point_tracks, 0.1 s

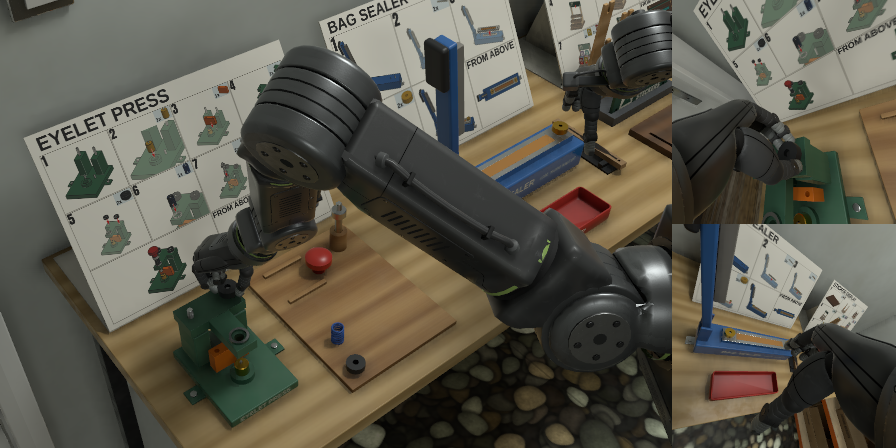R 330 -133 1118, -1 73 68, -5 -68 73, 81, tips 13 -10 103, 18 89 104, 3 89 105, -11 90 102, -24 88 86. L -147 84 1121, -1 74 68, 91 28 -29, 19, tips 13 -23 104, 20 -53 105, 5 -55 105, -8 -34 48, -18 -34 43. Base. Camera 939, 1 -73 -68
0: (599.1, 46.8, 1.037)
1: (589.1, 147.3, 1.081)
2: (569.2, 103.3, 1.155)
3: (0.013, -0.010, 0.103)
4: (0.018, 0.089, 0.104)
5: (0.003, 0.089, 0.105)
6: (-0.011, 0.090, 0.102)
7: (-0.024, 0.088, 0.086)
10: (219.0, 219.4, 1.040)
11: (239.1, 289.1, 1.115)
12: (214.1, 280.5, 1.126)
13: (0.013, -0.023, 0.104)
14: (0.020, -0.053, 0.105)
15: (0.005, -0.055, 0.105)
16: (-0.008, -0.034, 0.048)
17: (-0.018, -0.034, 0.043)
base: (0.000, 0.000, 0.000)

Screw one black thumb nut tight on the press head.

0: (599.2, 46.9, 1.036)
1: (589.1, 147.4, 1.081)
2: (569.2, 103.3, 1.155)
10: (218.7, 220.1, 1.039)
11: (232.2, 289.6, 1.114)
12: (220.9, 280.4, 1.127)
13: (0.014, -0.045, 0.096)
14: (0.019, -0.045, 0.102)
15: (0.005, -0.045, 0.101)
17: (-0.018, -0.034, 0.044)
base: (0.000, 0.000, -0.001)
